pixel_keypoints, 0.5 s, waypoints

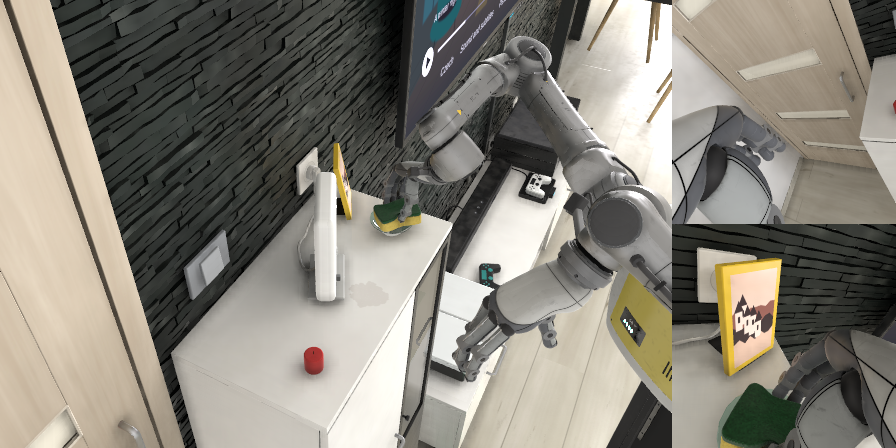R 132 -37 1436, -27 78 56, -34 -62 71, 42, tips 13 19 135, 25 77 136, 7 78 136, -12 76 132. L 221 159 841, 0 75 66, 96 -19 21, 104, tips 9 10 133, 25 -112 135, 6 -113 135, -11 -113 131. Camera 987, 0 -75 -66

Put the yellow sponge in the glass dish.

R576406500568494490548453510t497483499i500524499m500523499r500524499 L685586500709664500624697500
